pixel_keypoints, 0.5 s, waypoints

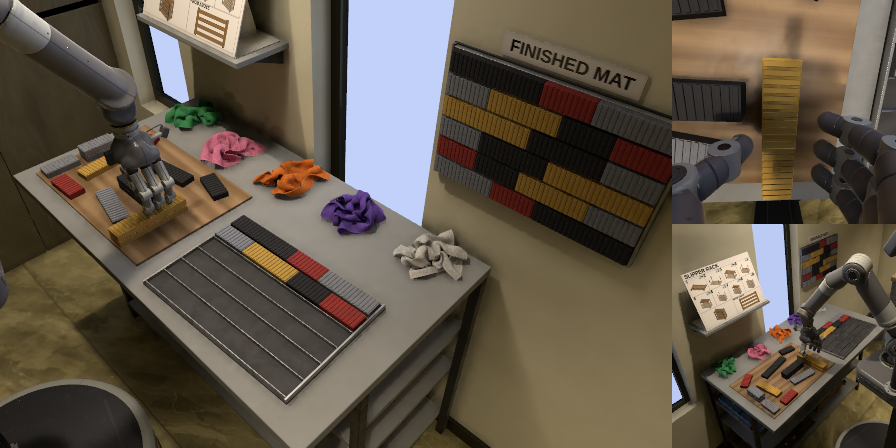R -465 -70 1365, 6 78 62, 72 39 -57, 60, tips 0 -43 176, 30 41 178, 0 40 178, -30 41 178. Base. Camera 955, 1 -75 -66

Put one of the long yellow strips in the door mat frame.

R297413510t500500500i500500500m500500500r500500500 B500500500
